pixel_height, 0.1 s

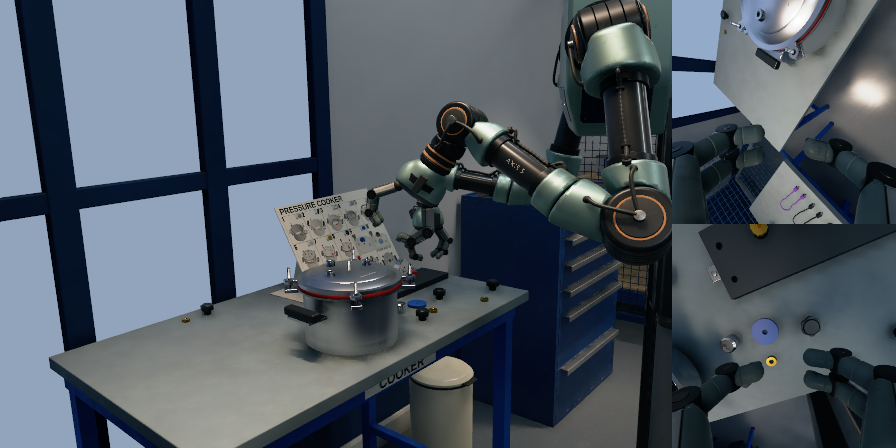R 232 431 1561, -1 100 -1, 88 1 47, 35, tips 0 -27 130, 12 25 131, -12 25 131. L 83 239 1059, -55 81 18, 77 58 -25, 34, tips 0 26 129, 12 -25 130, -12 -25 131. Base. Camera 556, -1 20 98, 100 4 0

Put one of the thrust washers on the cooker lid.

R436261114501519499501t500501500i500501501m500500500 L386232317t500500500i500500500m500499500 B500500500
